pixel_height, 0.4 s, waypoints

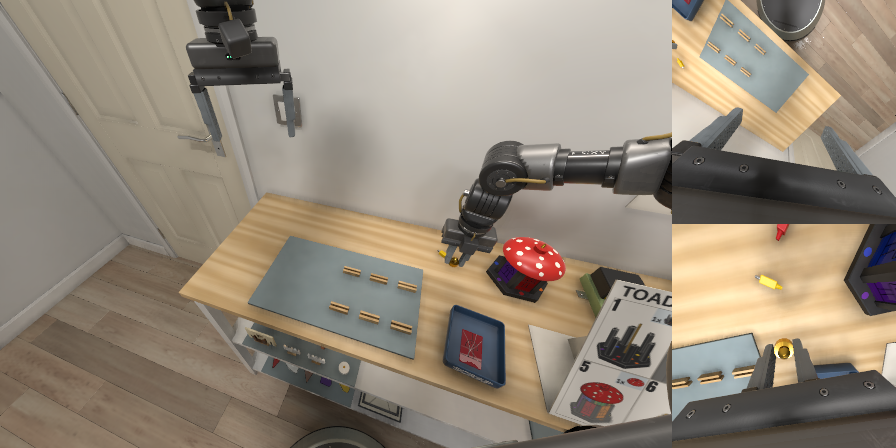R 320 539 415, 0 100 0, 95 0 -30, 25. L -135 177 403, 0 100 0, -99 0 -13, 110. Base. Camera 628, 0 70 72, 100 0 0

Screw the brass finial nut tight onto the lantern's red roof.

R481239168500485500475 L253129452 B500500500
